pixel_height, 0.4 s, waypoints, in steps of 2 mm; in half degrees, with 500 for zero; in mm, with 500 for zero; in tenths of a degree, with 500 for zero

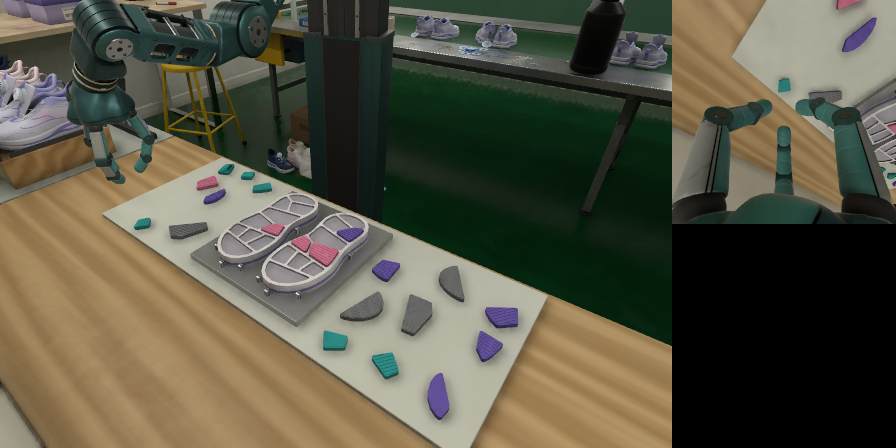R -380 347 648, 0 100 0, 91 0 -42, 33, tips 0 -25 152, 22 12 152, -21 12 152. Base. Camera 1300, -1 59 81, 100 1 0

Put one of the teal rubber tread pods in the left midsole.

R141216425500500500501t500500500i501500500m500500500
